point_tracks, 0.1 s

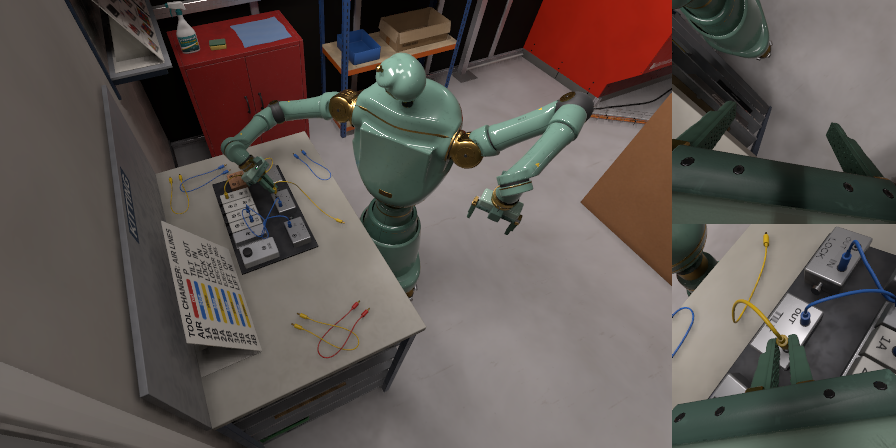R -251 -141 1445, 62 64 45, -36 74 -56, 12. L 474 -6 1131, 4 49 87, 86 43 -28, 110. Base. Camera 2020, 0 -60 -80
0: (249.8, 165.8, 1.391)
1: (273.5, 184.6, 1.454)
2: (269.8, 190.2, 1.436)
10: (501.5, 200.2, 1.026)
11: (508.6, 230.2, 1.113)
12: (467.7, 212.2, 1.149)
base: (0.000, 0.000, 0.000)

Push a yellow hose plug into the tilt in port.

0: (250.0, 166.3, 1.393)
1: (273.0, 186.1, 1.453)
2: (270.7, 189.6, 1.441)
10: (501.6, 200.3, 1.026)
11: (508.6, 230.3, 1.113)
12: (467.7, 212.3, 1.149)
